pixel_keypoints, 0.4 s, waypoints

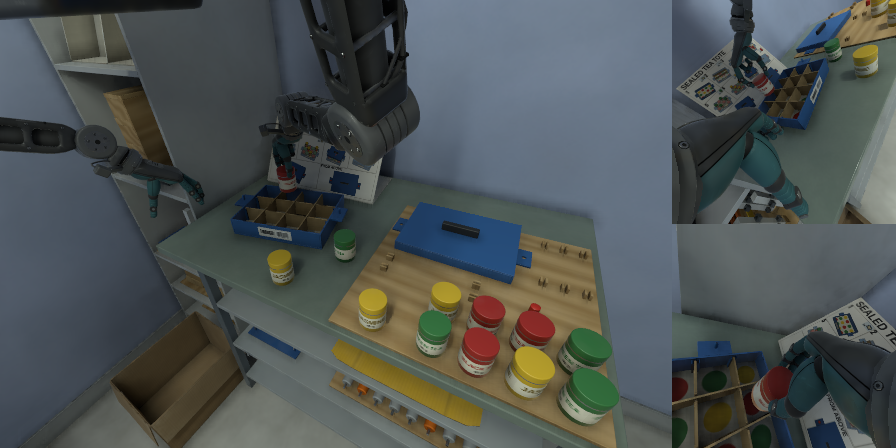R -150 -163 908, 5 81 59, -45 -51 73, 48, tips 15 15 125, 24 77 126, 6 77 125, -10 43 56. L -418 -46 807, 4 81 59, -86 33 -38, 96, tips 15 12 123, 21 -106 124, 4 -106 125, -13 -107 122. Base. Camera 532, -5 -81 -59

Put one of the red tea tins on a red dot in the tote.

R443364509452429515446418502t501516498i499493499m500493499r500500500 B500500500
